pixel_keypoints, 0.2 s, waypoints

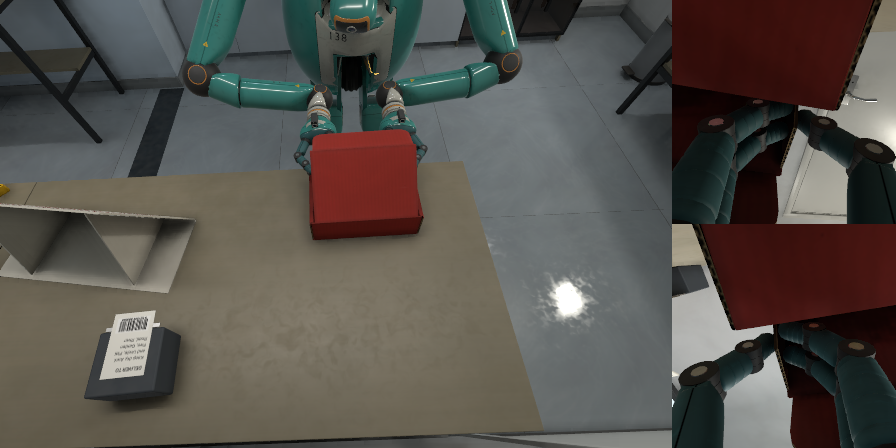R -45 -128 759, 0 87 -50, 98 -9 -16, 2, tips 0 -14 145, 12 4 144, -12 6 144. L 162 -139 758, 9 86 -50, 99 -2 14, 2, tips 0 17 144, 12 -1 144, -12 -3 144. Base. Camera 1491, -4 -51 -86

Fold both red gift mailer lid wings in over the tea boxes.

R480347518473403520485401518t500498499i500504500m500504500 L559340515573395518561394517t500503499i500496500m500496500 B500500500
